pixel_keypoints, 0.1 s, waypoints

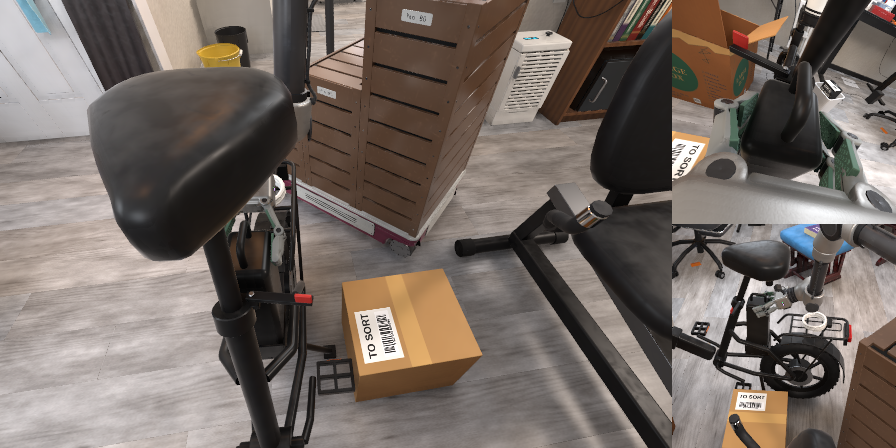R -141 54 493, 6 96 -26, -100 4 -9, 74. Camera 1010, -1 -67 -74

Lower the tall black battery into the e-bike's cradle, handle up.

R410449497435551496383555500
